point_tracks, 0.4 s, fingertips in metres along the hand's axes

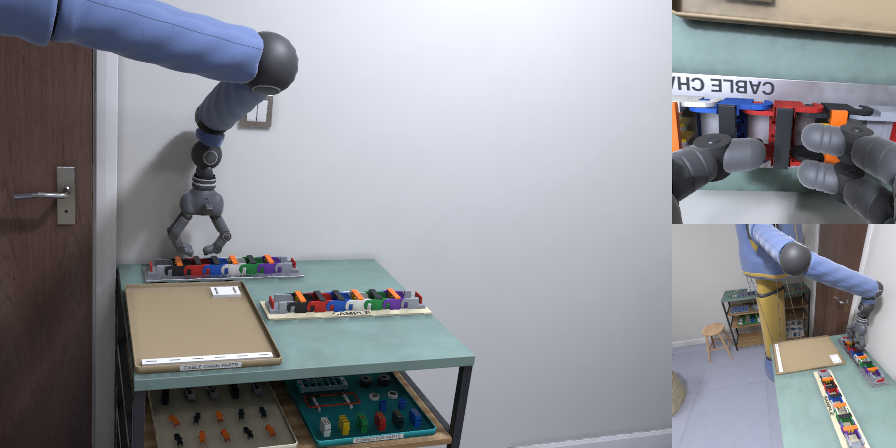R -360 77 1916, -14 95 27, -94 -4 -34, 24, tips 0 -25 158, 15 22 160, -15 22 160. Base. Camera 717, 10 -95 -29
0: (200.5, 208.3, 1.884)
1: (204.9, 252.8, 1.924)
2: (187.8, 252.4, 1.909)
3 thumb: (0.000, -0.025, 0.158)
4 index: (0.015, 0.022, 0.160)
5 middle: (-0.015, 0.022, 0.160)
base: (0.000, 0.000, 0.000)

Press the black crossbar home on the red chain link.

0: (199.8, 214.3, 1.888)
1: (204.2, 258.5, 1.928)
2: (187.2, 258.2, 1.913)
3 thumb: (0.000, -0.024, 0.158)
4 index: (0.015, 0.023, 0.160)
5 middle: (-0.015, 0.023, 0.160)
